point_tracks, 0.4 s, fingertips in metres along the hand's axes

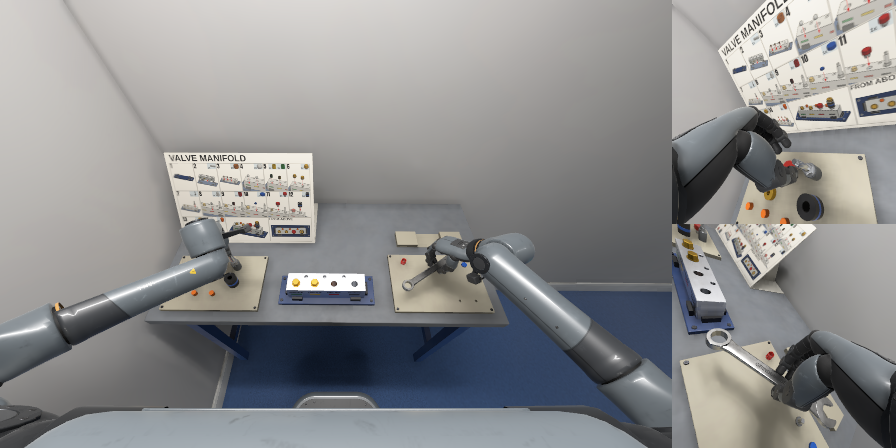R 299 124 736, -3 65 76, -55 -65 52, 15, tips 18 31 124, 25 62 124, 6 62 124, -14 43 56. L -333 71 745, 0 62 79, 56 65 -51, 29, tips 17 -24 123, 26 -69 125, 6 -69 124, -13 -40 67. Base. Head 0 52. Camera 752, 0 -62 -78
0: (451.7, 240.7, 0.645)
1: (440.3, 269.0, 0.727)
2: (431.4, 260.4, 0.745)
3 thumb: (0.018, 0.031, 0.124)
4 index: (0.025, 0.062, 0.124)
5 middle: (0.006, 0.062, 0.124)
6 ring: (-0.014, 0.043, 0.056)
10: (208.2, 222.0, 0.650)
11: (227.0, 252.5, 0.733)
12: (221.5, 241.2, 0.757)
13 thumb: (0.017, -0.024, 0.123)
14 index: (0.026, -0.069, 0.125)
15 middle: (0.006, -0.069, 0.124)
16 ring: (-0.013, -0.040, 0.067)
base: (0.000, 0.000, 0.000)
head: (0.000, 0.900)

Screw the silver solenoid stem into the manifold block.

0: (451.3, 221.2, 0.695)
1: (438.1, 247.7, 0.782)
2: (434.8, 242.6, 0.794)
3 thumb: (0.019, 0.050, 0.118)
4 index: (0.025, 0.055, 0.122)
5 middle: (0.006, 0.053, 0.120)
10: (208.2, 222.2, 0.651)
11: (227.0, 252.7, 0.733)
12: (221.5, 241.4, 0.758)
head: (0.002, 0.900)
